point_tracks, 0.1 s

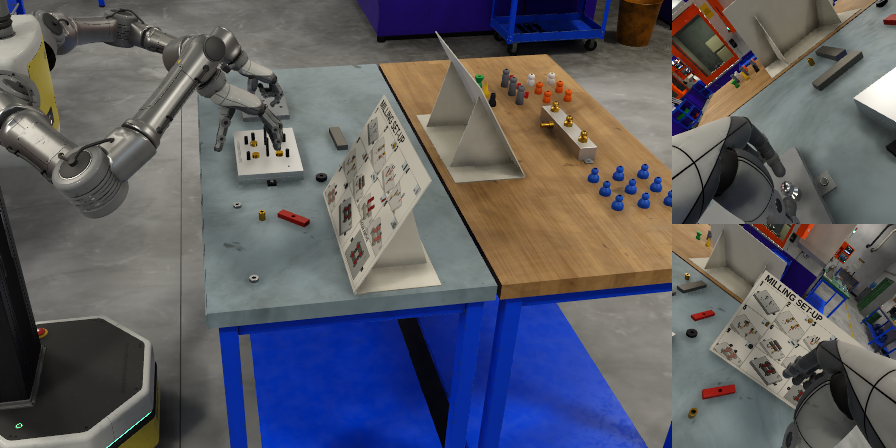R -191 -175 1701, -1 84 54, 99 -8 14, 104, tips 9 -10 133, 25 112 135, 7 113 135, -11 113 131. L -213 -356 2396, 5 83 55, -99 13 -11, 14, tips 16 -30 122, 18 -72 124, 7 -47 80, -11 -44 71. Base. Camera 1035, 0 -84 -54
0: (242.7, 89.3, 1.636)
1: (216.8, 143.4, 1.692)
2: (274.6, 139.4, 1.710)
3: (0.009, -0.010, 0.133)
4: (0.025, 0.112, 0.135)
5: (0.007, 0.113, 0.135)
6: (-0.011, 0.113, 0.131)
10: (260.5, 67.9, 2.330)
11: (258.9, 105.9, 2.394)
12: (270.0, 104.7, 2.398)
13: (0.016, -0.030, 0.122)
14: (0.018, -0.072, 0.124)
15: (0.007, -0.047, 0.080)
16: (-0.011, -0.044, 0.071)
base: (0.000, 0.000, 0.000)

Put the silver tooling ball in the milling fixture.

0: (242.6, 89.2, 1.636)
1: (216.7, 143.4, 1.692)
2: (274.5, 139.4, 1.710)
10: (260.5, 69.9, 2.333)
11: (258.9, 107.8, 2.397)
12: (270.0, 106.6, 2.401)
13: (0.017, -0.030, 0.122)
16: (-0.011, -0.044, 0.070)
